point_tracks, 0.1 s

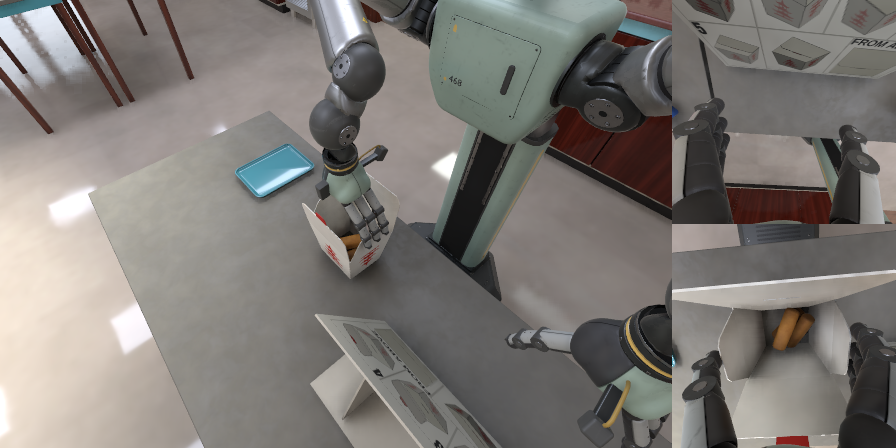R 30 -23 705, 14 55 83, 62 60 -50, 126, tips 0 -80 142, 23 79 143, 0 80 143, -23 80 143. L 288 200 416, 4 61 79, -62 -60 50, 126, tips 0 76 145, 23 -74 147, 0 -74 147, -23 -74 147. Base. Camera 1531, -4 -62 -79
0: (342.8, 173.3, 0.606)
1: (328.0, 192.2, 0.742)
2: (373.3, 233.5, 0.669)
3: (0.000, -0.080, 0.142)
4: (0.023, 0.079, 0.143)
5: (0.000, 0.080, 0.143)
6: (-0.023, 0.080, 0.143)
10: (634.0, 356.8, 0.321)
11: (516.8, 340.2, 0.452)
12: (633.2, 441.4, 0.379)
13: (0.000, 0.076, 0.145)
14: (0.023, -0.074, 0.147)
15: (0.000, -0.074, 0.147)
16: (-0.023, -0.074, 0.147)
base: (0.000, 0.000, 0.000)

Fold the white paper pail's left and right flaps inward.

0: (342.8, 174.3, 0.609)
1: (328.1, 193.0, 0.744)
2: (373.2, 234.2, 0.671)
3: (0.000, -0.079, 0.142)
4: (0.023, 0.078, 0.144)
5: (0.000, 0.079, 0.144)
6: (-0.023, 0.079, 0.143)
10: (634.1, 357.0, 0.321)
11: (516.9, 340.3, 0.452)
12: (633.4, 441.6, 0.379)
